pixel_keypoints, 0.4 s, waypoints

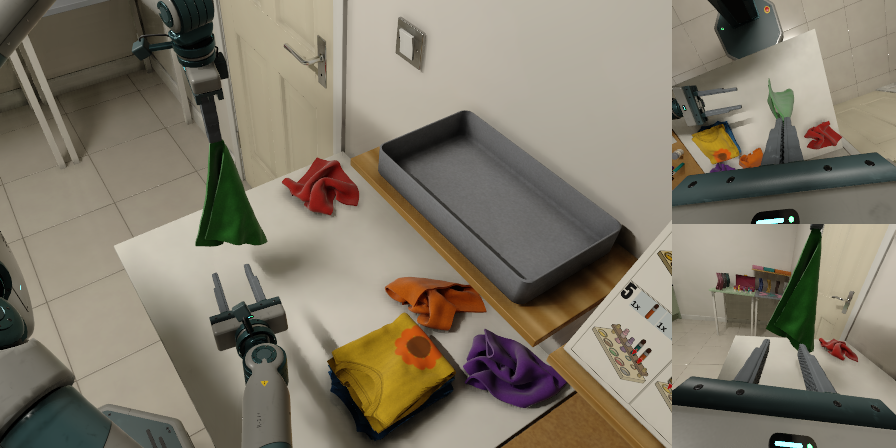R -204 103 1167, -35 -53 77, 93 -26 24, 52. L -231 -170 1114, 1 66 75, -36 -70 61, 2. Base. Camera 1115, 0 -69 -73

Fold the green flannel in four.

R402643513375585510407573508 L367282503376359499380367503 B500500500
